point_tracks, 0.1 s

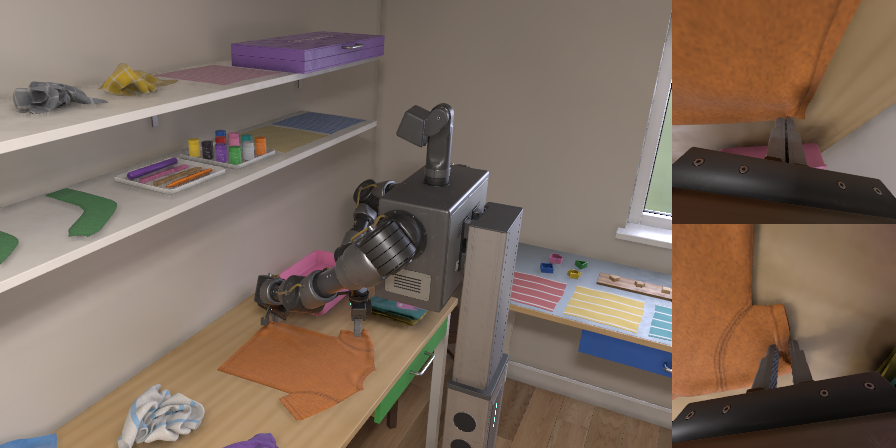R 72 365 2095, -2 92 39, -1 -39 92, 17. L -207 327 2127, -3 59 81, -86 -43 28, 1. Base. Camera 1152, 2 -92 -38
0: (357.3, 299.2, 2.049)
1: (356.4, 332.9, 2.078)
2: (356.0, 326.9, 2.112)
10: (273.4, 300.3, 2.030)
11: (272.7, 315.6, 2.130)
12: (277.8, 318.5, 2.124)
base: (0.000, 0.000, 0.000)

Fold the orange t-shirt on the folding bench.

0: (357.4, 300.1, 2.047)
1: (356.5, 333.6, 2.077)
2: (356.1, 328.0, 2.110)
10: (273.3, 300.4, 2.031)
11: (272.7, 315.7, 2.131)
12: (277.6, 318.5, 2.125)
